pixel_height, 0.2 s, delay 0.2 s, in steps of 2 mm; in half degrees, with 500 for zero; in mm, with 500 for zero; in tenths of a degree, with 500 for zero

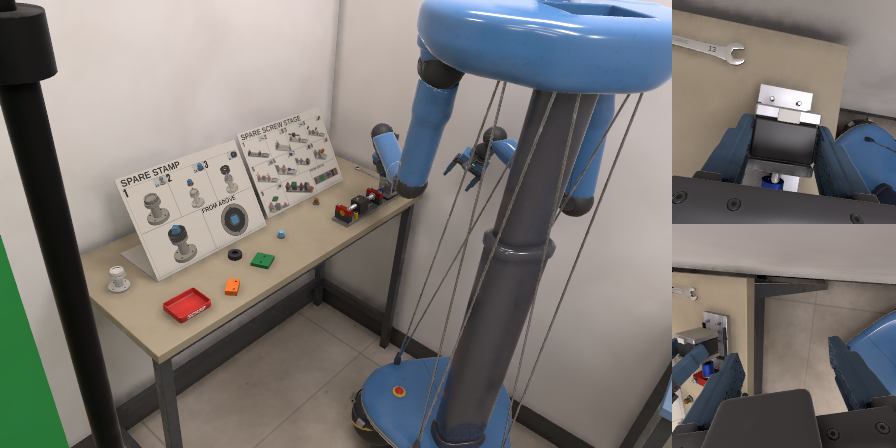R 496 791 1622, -28 88 38, 83 42 -36, 84. L 270 853 1719, 27 90 33, 77 0 -64, 57. Base. Camera 1782, 4 53 85, 100 -8 0

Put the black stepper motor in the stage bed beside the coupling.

R457178496500500500500 L389178462500500500490 B500500500
